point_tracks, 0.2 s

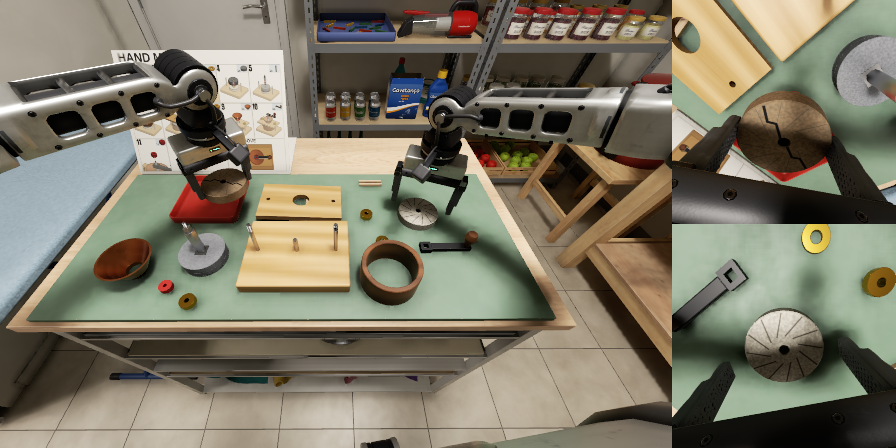R 191 -51 587, 0 65 76, -93 -28 24, 110. L -228 -84 534, -11 53 84, -79 46 -40, 89. Base. Head -8 49. Camera 472, 0 -65 -76
0: (436.1, 154.6, 0.496)
1: (450.6, 207.9, 0.571)
2: (392.1, 193.1, 0.603)
10: (205.4, 133.2, 0.433)
11: (196.3, 192.5, 0.512)
12: (247.8, 171.4, 0.556)
base: (0.000, 0.000, 0.000)
head: (-0.139, 0.857)

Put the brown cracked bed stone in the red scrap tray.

0: (436.2, 154.6, 0.496)
1: (450.7, 207.9, 0.571)
2: (392.2, 193.1, 0.602)
10: (195.0, 137.0, 0.469)
11: (190.4, 191.7, 0.548)
12: (233.9, 172.2, 0.590)
head: (-0.138, 0.857)
